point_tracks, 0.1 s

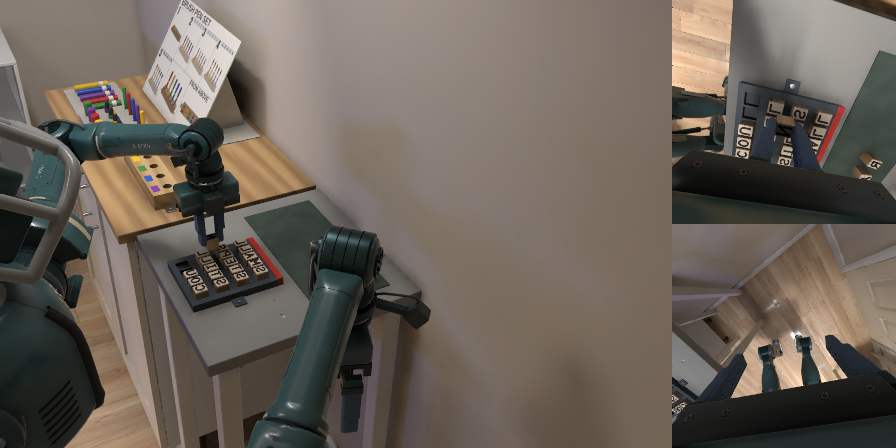R 8 208 883, -4 83 56, 14 56 -81, 110. L -239 24 1314, -3 82 57, 87 -27 42, 23. Base. Camera 837, 3 -83 -56
0: (345.0, 314.7, 0.816)
1: (333.7, 348.8, 0.936)
2: (349.1, 425.3, 0.830)
10: (204.8, 181.7, 1.245)
11: (220.4, 232.3, 1.323)
12: (199.2, 238.4, 1.305)
base: (0.000, 0.000, 0.000)

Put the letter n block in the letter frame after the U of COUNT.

0: (344.8, 314.6, 0.816)
1: (333.6, 348.8, 0.936)
2: (348.9, 425.3, 0.830)
10: (185.0, 190.3, 1.223)
11: (199.4, 242.3, 1.298)
12: (182.1, 247.2, 1.284)
